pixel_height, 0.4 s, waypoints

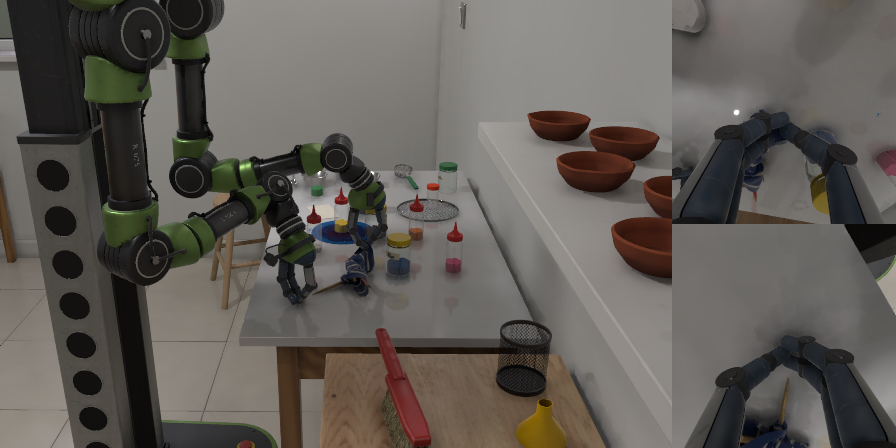R -88 712 1359, 1 100 0, -77 0 64, 0, tips 0 -2 144, 12 5 145, -12 4 145. L 67 673 1558, 0 100 -9, 98 2 18, 0, tips 0 4 142, 12 -3 144, -12 -6 145. Base. Camera 728, 0 37 93, 100 1 0

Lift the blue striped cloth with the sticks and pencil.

R298297013500500500500t500506498i500496499m500496498 Lt500495498i500503499m500507497 B500500500
